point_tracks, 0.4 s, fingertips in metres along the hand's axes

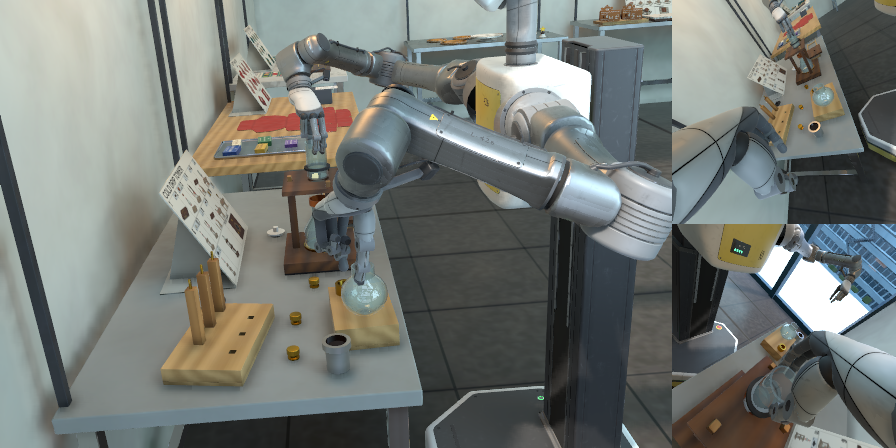R -54 -200 1728, 5 94 34, 29 32 -90, 45, tips 13 18 134, 26 79 136, 7 79 135, -11 47 60. L 23 65 993, 7 93 36, 47 28 -84, 20, tips 14 -25 134, 16 -77 135, 7 -47 80, -11 -44 71. Base. Camera 727, -7 -93 -35
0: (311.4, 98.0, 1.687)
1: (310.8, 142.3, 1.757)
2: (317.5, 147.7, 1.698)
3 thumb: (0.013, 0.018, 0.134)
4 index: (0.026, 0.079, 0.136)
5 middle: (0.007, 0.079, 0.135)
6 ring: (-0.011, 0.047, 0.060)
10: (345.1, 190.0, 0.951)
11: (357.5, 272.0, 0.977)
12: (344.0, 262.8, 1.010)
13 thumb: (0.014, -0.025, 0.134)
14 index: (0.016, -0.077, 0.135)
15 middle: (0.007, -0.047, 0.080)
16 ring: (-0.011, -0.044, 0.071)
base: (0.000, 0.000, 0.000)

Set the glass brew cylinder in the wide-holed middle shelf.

0: (312.0, 103.6, 1.691)
1: (312.1, 148.2, 1.755)
2: (317.3, 152.4, 1.710)
3 thumb: (0.016, 0.041, 0.129)
4 index: (0.025, 0.068, 0.133)
5 middle: (0.007, 0.068, 0.132)
6 ring: (-0.011, 0.046, 0.061)
10: (345.1, 189.8, 0.951)
11: (357.5, 271.9, 0.977)
12: (344.1, 262.6, 1.010)
14 index: (0.016, -0.076, 0.135)
